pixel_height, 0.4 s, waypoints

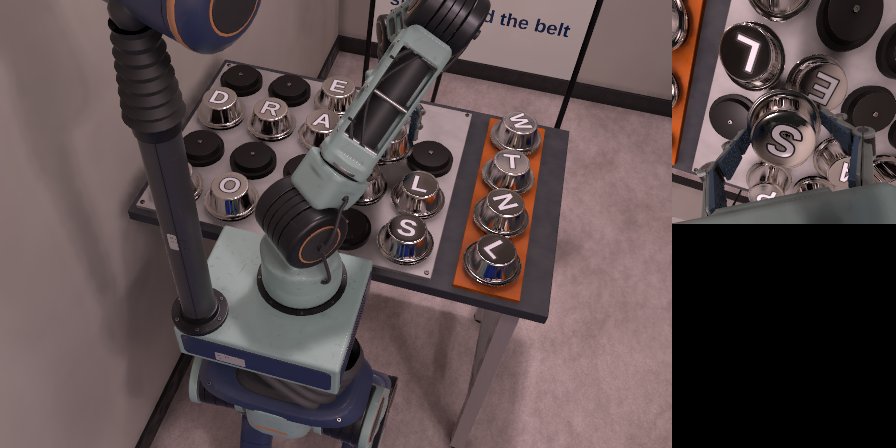R 136 1046 1098, 1 100 0, -93 1 -37, 115. Base. Camera 1127, 2 77 64, 100 -3 0

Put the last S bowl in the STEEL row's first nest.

R313134081501501501493 B500500500
